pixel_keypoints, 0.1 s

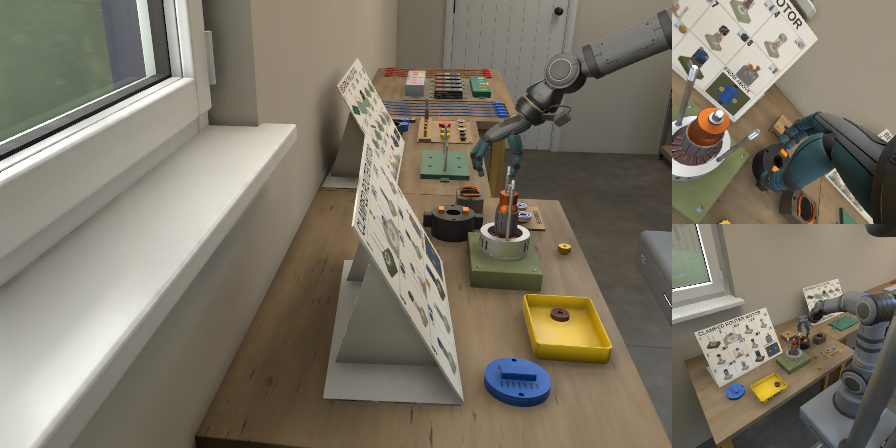R 315 -104 1230, 1 91 41, -99 -5 14, 46, tips 13 11 104, 18 69 105, 3 69 105. Base. Camera 575, -1 -91 -40

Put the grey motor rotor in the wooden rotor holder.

R675338450688434452649432453t500500500i500500499m500500500 B500500500
